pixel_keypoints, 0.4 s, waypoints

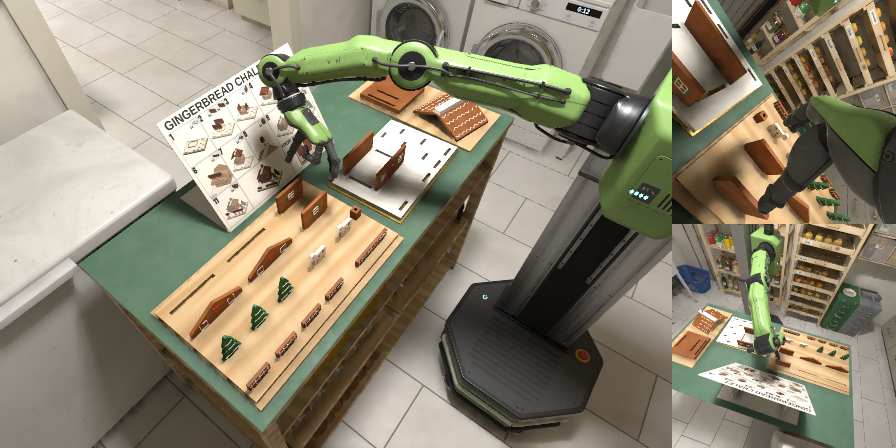R -59 -134 989, -17 82 54, 89 37 -28, 96, tips 15 -12 123, 24 106 124, 6 106 125, -10 40 67. Base. Camera 836, -1 -62 -78

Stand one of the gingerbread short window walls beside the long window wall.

R482344499457407498492428504t500517502i500487501m500487500r500500501 B500500500
